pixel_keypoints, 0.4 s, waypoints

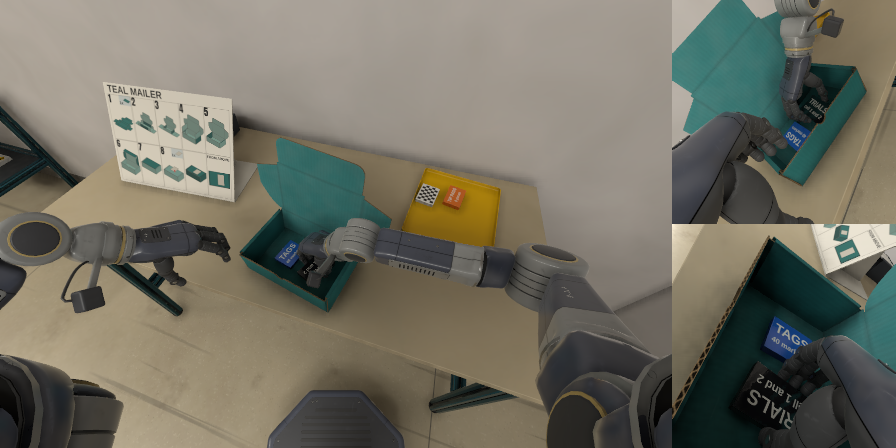R -52 110 704, 0 61 79, -77 -50 39, 49, tips 15 14 124, 21 78 125, 4 78 125, -13 78 121, -28 74 109. L -261 86 531, 10 56 83, -82 51 -25, 76, tips 15 -1 124, 21 -92 125, 4 -93 125, -13 -92 121, -28 -94 107. Base. Head 0 52. Camera 1490, 0 -61 -79

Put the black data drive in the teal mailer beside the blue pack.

R476523501490575498468550503t500495500i500506500m500505500r500505500l500506500 L329516501343585499391543502t500500500i500500500m500500500r500500500l500501500 B500500500
